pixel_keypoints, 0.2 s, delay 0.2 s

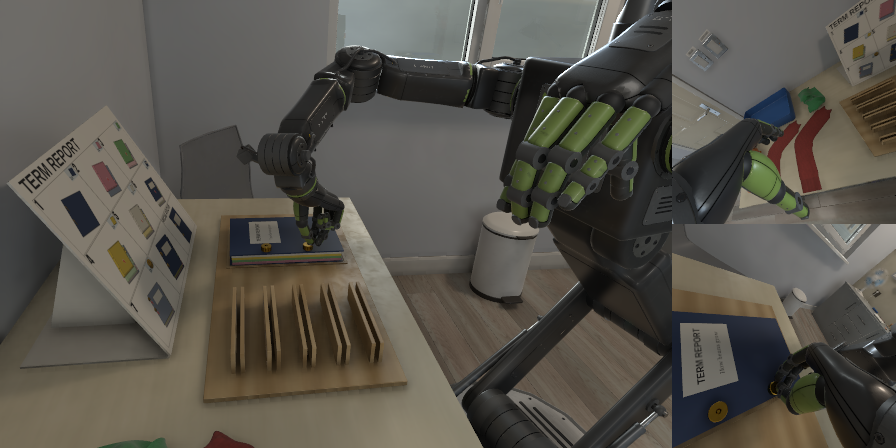R -47 31 897, -7 90 42, 58 -31 75, 0, tips 16 46 120, 24 60 125, 6 57 123, -10 41 60, -22 41 54. L 188 -25 372, -6 90 43, 92 -12 38, 96, tips 15 12 123, 21 -106 124, 4 -106 125, -13 -107 122, -28 -104 102. Base. Camera 466, 6 -90 -43

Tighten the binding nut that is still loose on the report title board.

R475433500471530482473512517t499477505i500509500m501511502r500500504l501499503 L782211499783444499678463499 B500500500
